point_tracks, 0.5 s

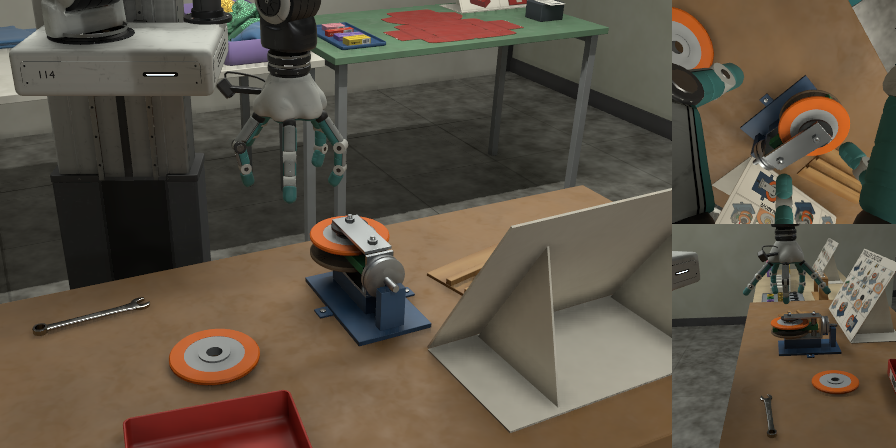R -65 -77 1167, -1 90 44, 94 -15 30, 112, tips 0 -64 146, 113 -36 129, 38 52 147, -38 52 147, -112 -36 129. Camera 664, 1 -89 -45
0: (288.9, 91.4, 1.114)
1: (246.6, 176.4, 1.147)
2: (333.0, 165.1, 1.187)
3: (0.000, -0.064, 0.146)
4: (0.113, -0.036, 0.129)
5: (0.038, 0.052, 0.147)
6: (-0.038, 0.052, 0.147)
7: (-0.112, -0.036, 0.129)

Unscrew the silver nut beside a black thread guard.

0: (329.6, 96.1, 1.134)
1: (297.8, 178.4, 1.171)
2: (359.5, 169.3, 1.204)
3: (0.000, -0.050, 0.147)
4: (0.112, -0.036, 0.129)
5: (0.026, 0.036, 0.146)
6: (-0.026, 0.036, 0.146)
